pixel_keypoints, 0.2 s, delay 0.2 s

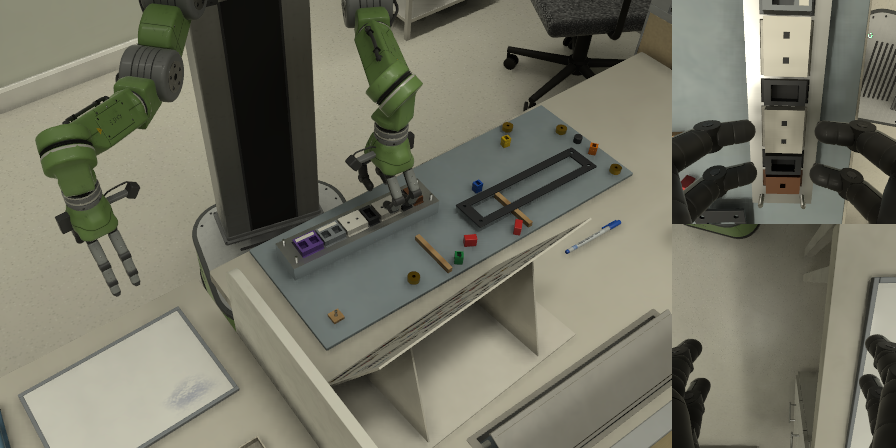R -404 59 1357, 2 67 74, 60 59 -55, 126, tips 18 -74 147, 18 74 147, -18 74 147, -18 -74 147. L 96 -53 1463, 0 68 73, -52 -63 59, 41, tips 19 29 130, 18 -28 130, -18 -28 130, -18 28 131. Base. Camera 1129, -2 -67 -74

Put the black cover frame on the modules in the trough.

R254479500254512500290587500i500500500m500500500r500500500 L552381495539437497559469495t499501502i500499501m500499501r500501501 B500500500
